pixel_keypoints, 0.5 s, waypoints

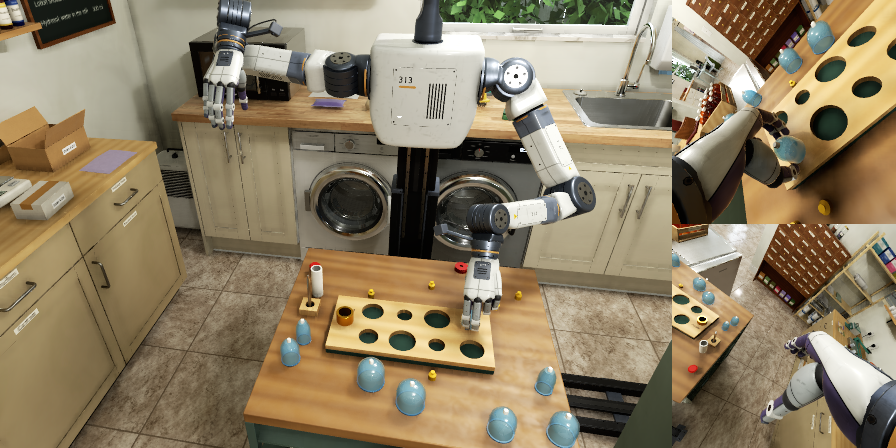R -231 -253 1084, 2 83 55, -18 55 -82, 96, tips 15 -12 123, 21 106 124, 4 106 125, -13 107 122, -28 104 102. L 311 208 1069, 11 85 52, 32 -53 79, 47, tips 16 -16 124, 24 -79 125, 6 -77 125, -10 -43 57, -22 -41 51. Base. Camera 818, -2 -83 -55

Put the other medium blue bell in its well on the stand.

Rt500500500 L645511439643565447640597439t499502500i500500500m500498500r500502509l501502508
